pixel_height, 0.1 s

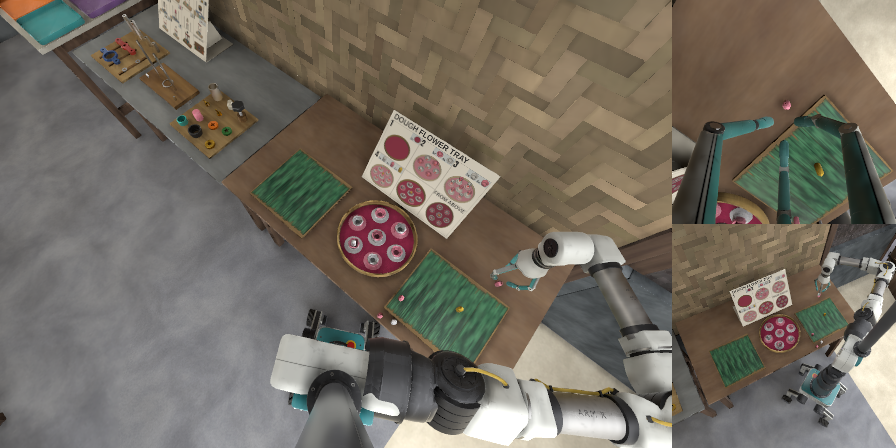R 548 978 228, 0 100 -1, -45 -1 -89, 37, tips 0 -25 200, 21 12 200, -22 13 199. Base. Camera 1076, -1 92 39, 100 1 0

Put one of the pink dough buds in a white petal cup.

R507280076500500499501t500500500i500501500m500500500 B500500500
